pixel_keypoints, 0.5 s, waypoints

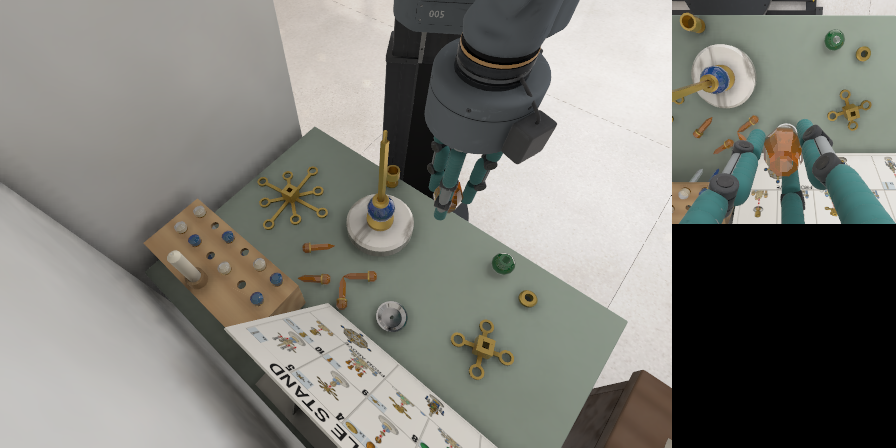R 149 -38 497, 7 50 86, 100 -5 -5, 36. Base. Camera 706, -7 -50 -86

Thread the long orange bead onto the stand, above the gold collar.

R618252404576381425619377425 B500500500
